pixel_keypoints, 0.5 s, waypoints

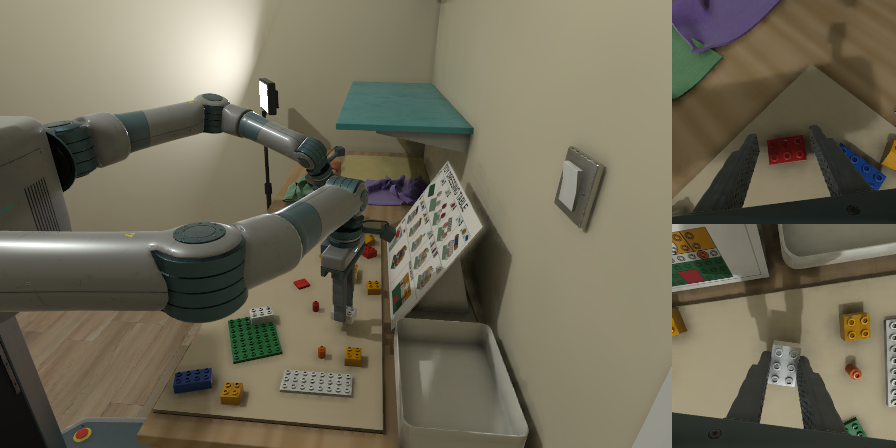R 16 182 879, 0 90 44, -37 41 -83, 30. L 22 -38 1332, 35 61 71, 72 31 -62, 61. Base. Camera 1384, 2 -90 -44

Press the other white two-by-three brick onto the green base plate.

R437578423439644425441665429 L492443500 B500500500
